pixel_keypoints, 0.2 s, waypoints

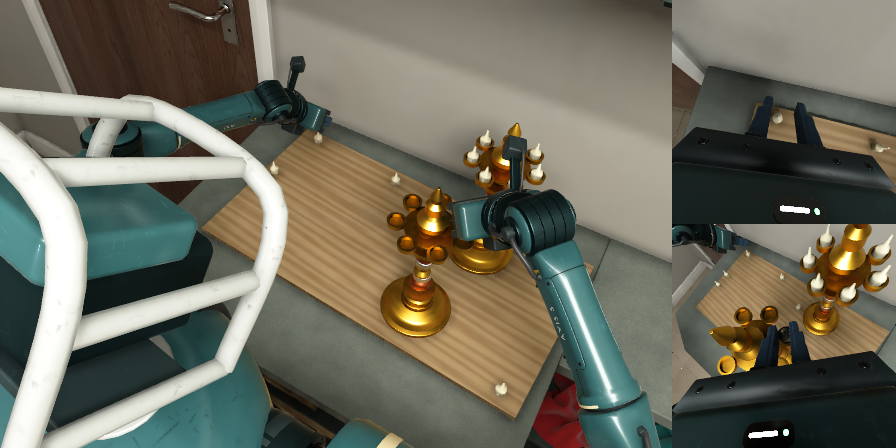R 191 -22 871, -17 -9 98, 97 -18 15, 16. L -37 -225 1270, 38 -3 93, 85 41 -33, 31. Base. Camera 927, 0 -63 -78

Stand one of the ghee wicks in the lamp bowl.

R665489504620482504638477503 L457328500 B500500500
